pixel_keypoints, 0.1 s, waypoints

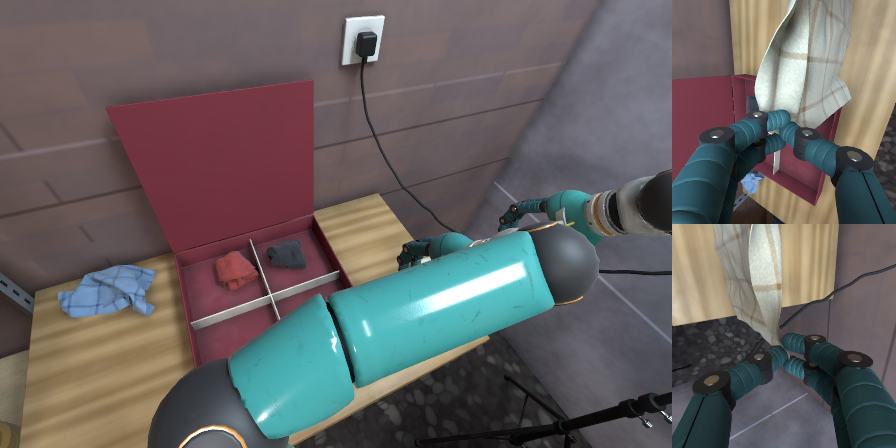R 315 13 586, -30 16 94, -32 -95 6, 0, tips 0 -6 144, 12 7 146, -12 6 146. L 120 73 514, -30 16 94, 32 94 -6, 0, tips 0 4 143, 12 -3 145, -12 -5 145. Base. Camera 1447, 8 -65 -75

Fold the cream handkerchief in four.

R741491498677517499673501499t500506497i500494497m500496498 L626563499578579499573557499t500494497i500503499m500505498 B487497500
